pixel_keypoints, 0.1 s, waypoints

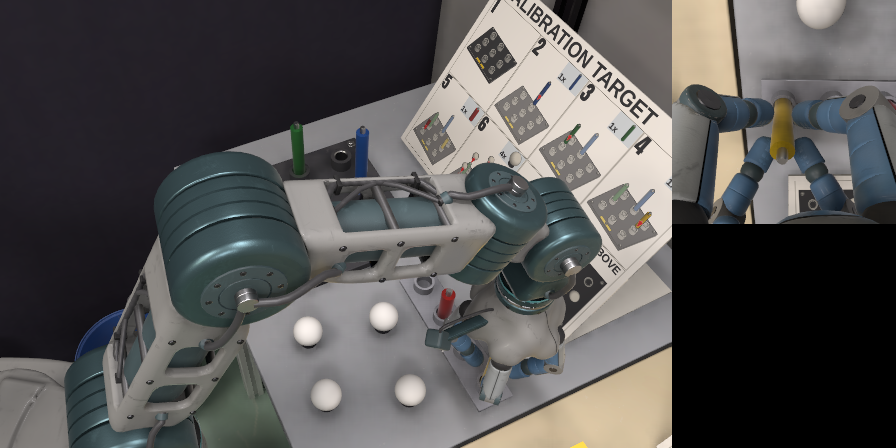R 188 163 819, 1 61 79, 34 -75 57, 28, tips 0 -25 155, 22 0 155, 0 23 155, -22 0 155. Base. Camera 823, -1 -61 -80

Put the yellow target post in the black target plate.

R676628499653728500660681497t500497502i504500502m500504502r497500502 B499500500
